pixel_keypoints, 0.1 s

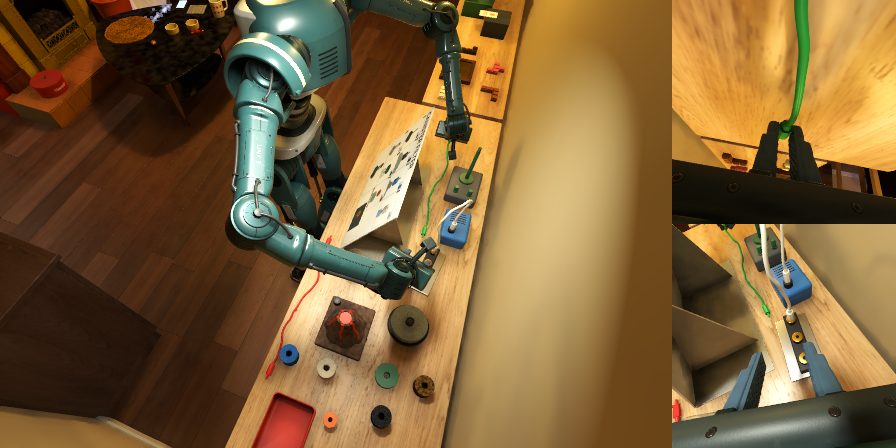R 204 89 915, 43 -12 90, 81 49 -32, 43. L 417 -313 1314, 22 -4 97, -93 -29 20, 13. Base. Camera 996, -1 -53 -85

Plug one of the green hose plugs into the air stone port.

R567567500 L619349485611363486617366488
